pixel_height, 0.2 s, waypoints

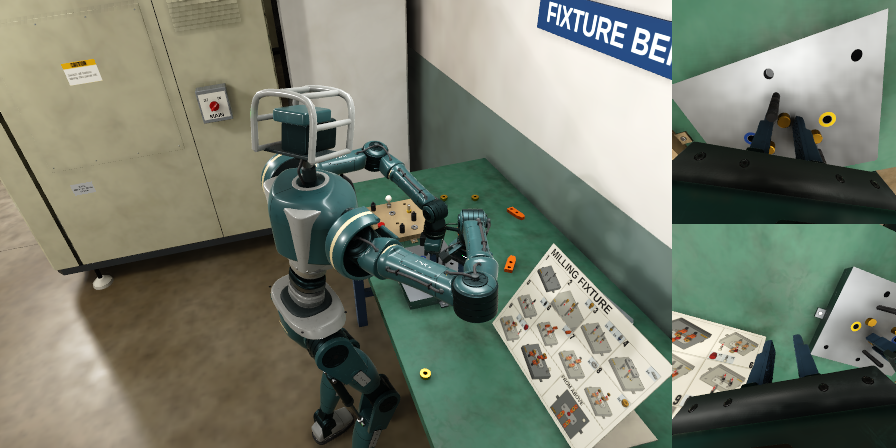R 269 922 982, 0 100 0, -66 0 75, 27. L 214 1033 1201, 0 100 0, -33 0 -94, 27. Base. Camera 1085, -6 57 82, 99 11 0

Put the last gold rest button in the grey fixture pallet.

R467281163 L430254080500501500500 B499500500
